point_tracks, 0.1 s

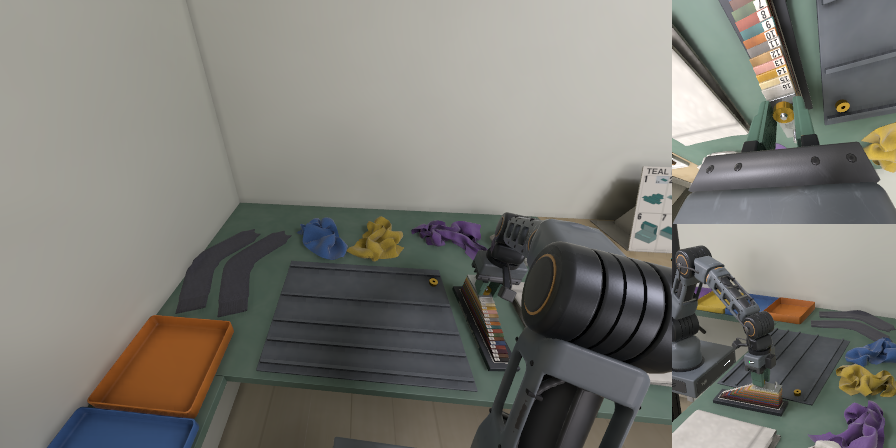R 393 166 656, 0 80 60, -98 -11 15, 24. Base. Camera 628, 0 -80 -60
0: (504.2, 253.2, 0.584)
1: (494.8, 288.1, 0.653)
2: (476.8, 285.7, 0.659)
base: (0.000, 0.000, 0.000)

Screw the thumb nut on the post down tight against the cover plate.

0: (504.3, 253.3, 0.584)
1: (497.9, 288.7, 0.651)
2: (473.7, 285.3, 0.660)
